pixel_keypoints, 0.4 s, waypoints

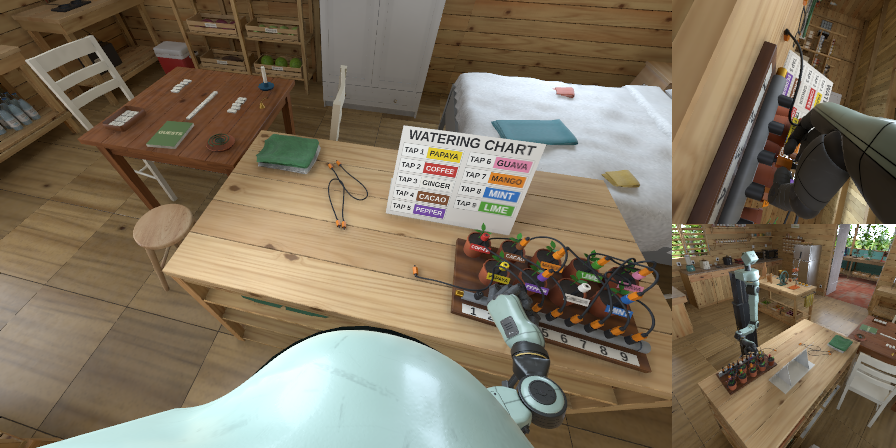R 481 196 702, 76 -25 60, -56 -72 41, 12, tips 22 34 129, 23 79 131, 8 53 89, -14 48 80. Base. Camera 1575, 0 -61 -79

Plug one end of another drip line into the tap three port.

R671634475689616493678601494t500500500i501500500m500500500r500500500 B500500500
